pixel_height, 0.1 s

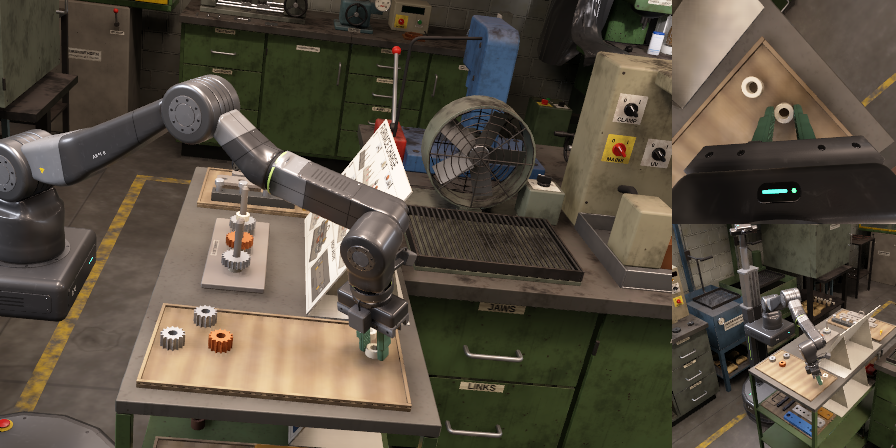R 158 713 1103, 18 96 23, 79 0 -61, 27. Base. Camera 737, 5 41 91, 99 -13 0

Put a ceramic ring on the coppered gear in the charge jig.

R373343030500500500492 B500500500
